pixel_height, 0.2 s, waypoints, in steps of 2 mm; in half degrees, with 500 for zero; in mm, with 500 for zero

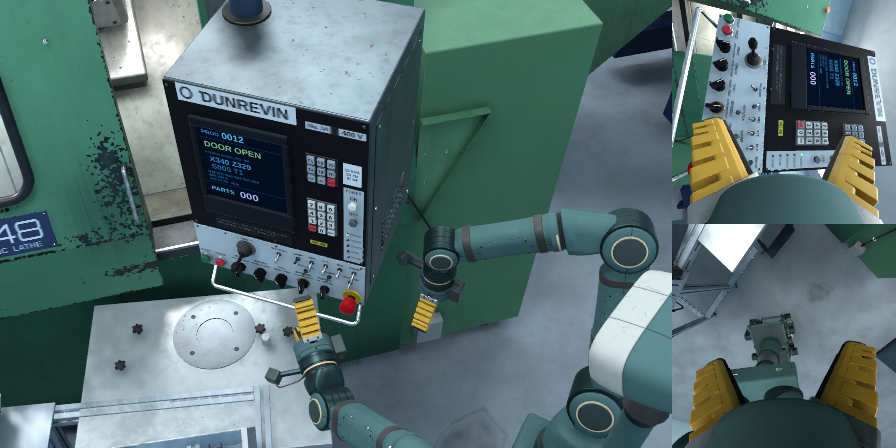R 194 1310 945, 0 100 0, 50 0 87, 87. L -78 1163 831, -31 -18 93, 5 -98 -17, 87. Camera 2546, -1 74 67, 100 1 0

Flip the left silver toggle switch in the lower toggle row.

R432306618 L301313691500499500501
